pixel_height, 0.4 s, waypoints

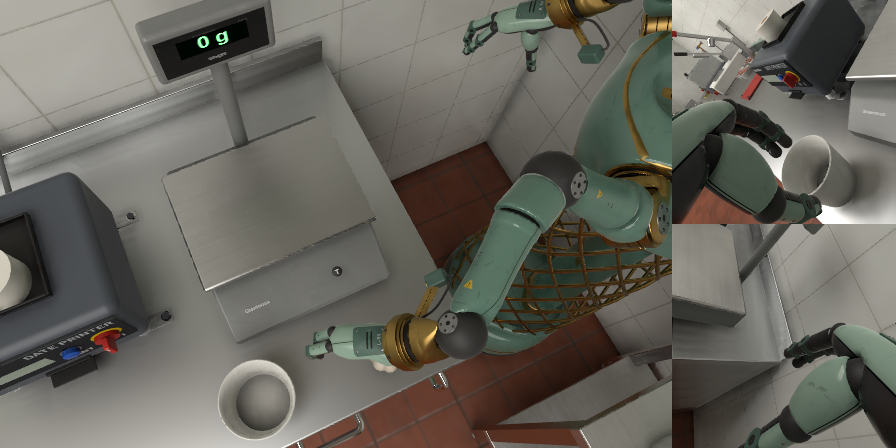R 261 683 535, 0 100 0, -94 0 34, 81, tips 13 -10 103, 18 89 104, 3 90 105. L 22 752 108, -16 99 -2, 99 16 2, 48, tips 12 -9 104, 18 -70 105, 4 -70 105. Camera 990, 2 93 36, 100 -2 0

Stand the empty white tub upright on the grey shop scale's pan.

R499056307 L291387157500476513501t500500500i500500500m500500500
